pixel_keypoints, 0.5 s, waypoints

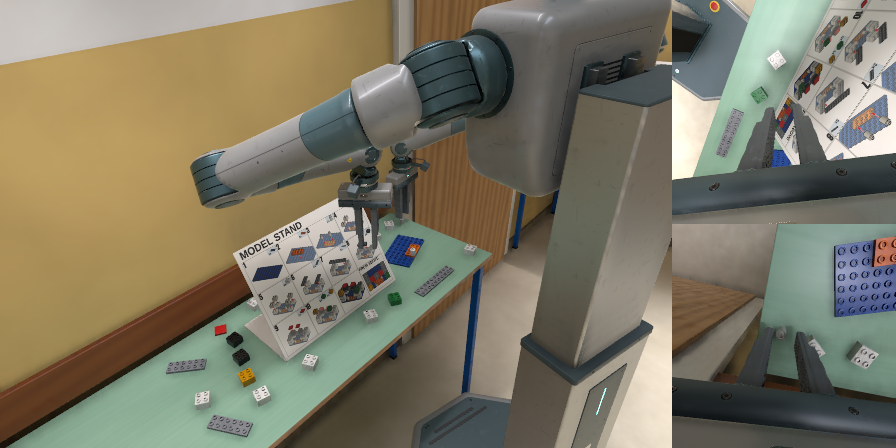R 237 -42 1578, 8 85 52, -66 44 -61, 30. L 84 50 1150, 8 85 52, -98 -3 21, 23. Base. Camera 853, -8 -85 -52

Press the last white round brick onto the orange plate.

R565442509 L529467500523526500539527500 B500500500
